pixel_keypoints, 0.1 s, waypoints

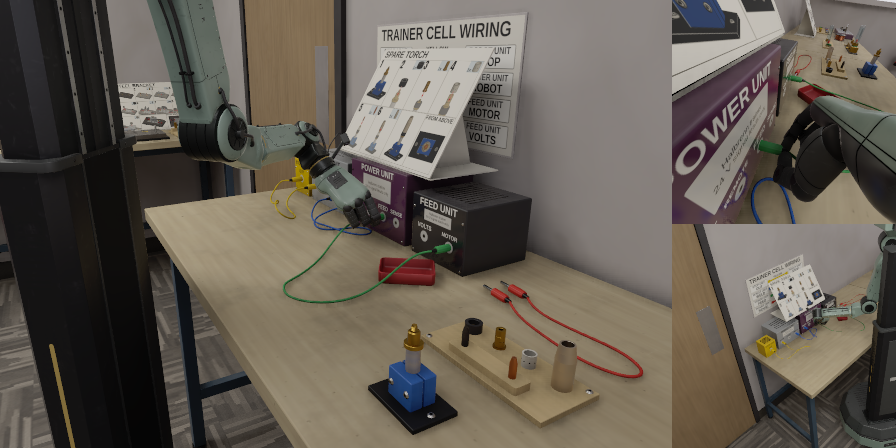R 81 2 1230, 42 76 49, 43 31 -85, 0, tips 22 45 128, 25 66 130, 8 54 76, -13 51 67. Base. Camera 430, -1 -95 -32

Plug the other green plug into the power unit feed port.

R512440500530498502535503497t502515492i502485491m500499501r500499501 B500500500
